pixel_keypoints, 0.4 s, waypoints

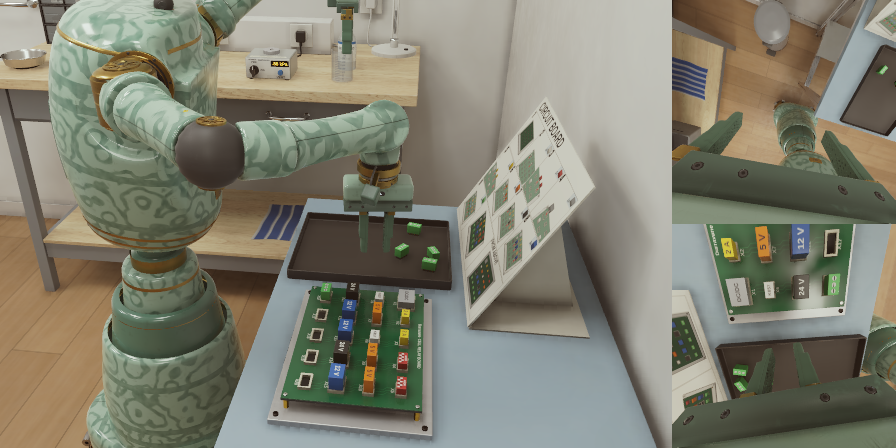R 67 34 1105, -1 88 48, -100 0 -3, 27. L 26 -410 1457, 0 88 48, -4 48 -88, 110. Base. Camera 654, 0 -88 -48

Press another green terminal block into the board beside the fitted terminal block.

R603428596609512595586517588 L511147500510238500511218500 B500500500
